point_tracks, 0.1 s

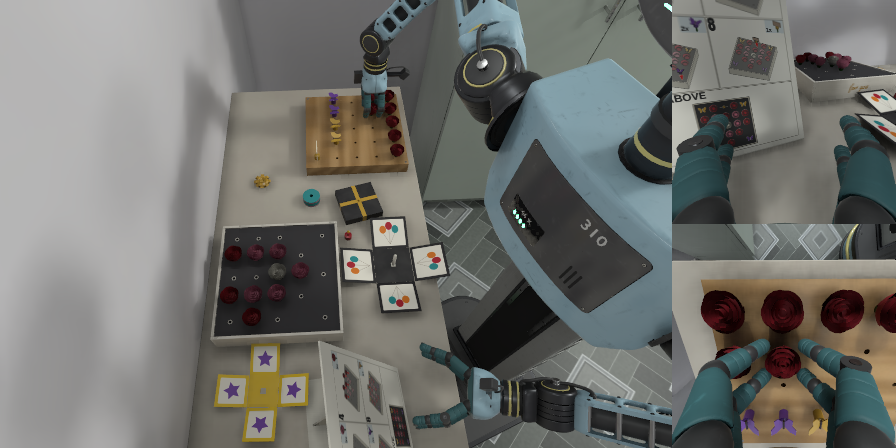R 101 -329 1173, 1 53 85, 5 85 -53, 28, tips 19 -22 131, 19 22 131, -19 22 131, -19 -22 131. L 167 305 782, -94 -2 33, 20 -83 52, 112, tips 19 66 131, 19 -66 131, -19 -66 131, -19 66 131. Base. Camera 1642, -1 -53 -85
0: (373.6, 71.3, 1.071)
1: (369.7, 101.0, 1.186)
2: (371.4, 112.9, 1.160)
3: (0.019, -0.022, 0.131)
4: (0.019, 0.022, 0.131)
5: (-0.019, 0.022, 0.131)
6: (-0.019, -0.022, 0.131)
10: (491.2, 394.6, 0.743)
11: (426.3, 350.0, 0.816)
12: (420.2, 422.2, 0.748)
13: (0.019, 0.066, 0.131)
14: (0.019, -0.066, 0.131)
15: (-0.019, -0.066, 0.131)
16: (-0.019, 0.066, 0.131)
base: (0.000, 0.000, 0.000)

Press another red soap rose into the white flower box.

0: (373.4, 71.4, 1.072)
1: (369.6, 101.1, 1.186)
2: (371.2, 112.7, 1.161)
3: (0.019, -0.021, 0.131)
4: (0.019, 0.021, 0.131)
5: (-0.019, 0.021, 0.131)
6: (-0.019, -0.021, 0.131)
10: (491.2, 394.5, 0.743)
11: (426.4, 349.9, 0.816)
12: (420.2, 422.1, 0.748)
